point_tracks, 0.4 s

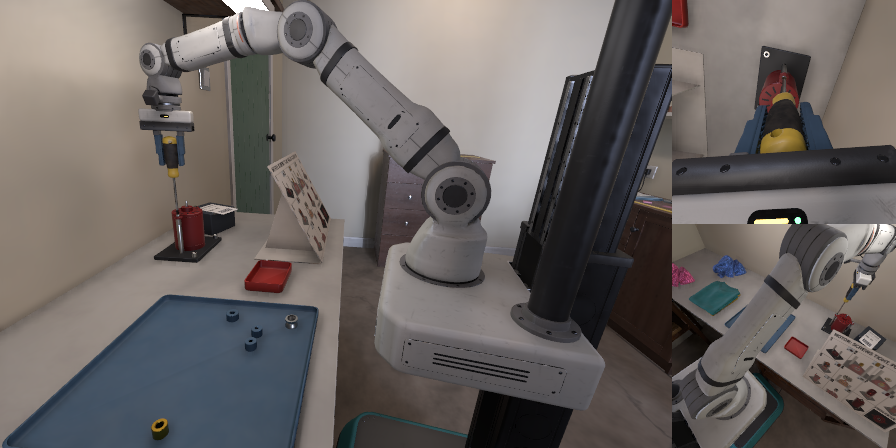R -415 -160 789, -6 95 31, -97 2 -25, 33. Base. Camera 1164, 6 -95 -31
0: (165.6, 109.2, 0.752)
1: (182.4, 159.9, 0.796)
2: (159.3, 159.4, 0.783)
base: (0.000, 0.000, 0.000)

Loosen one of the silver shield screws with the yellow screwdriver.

0: (165.6, 107.6, 0.751)
1: (180.4, 158.4, 0.793)
2: (161.4, 157.9, 0.783)
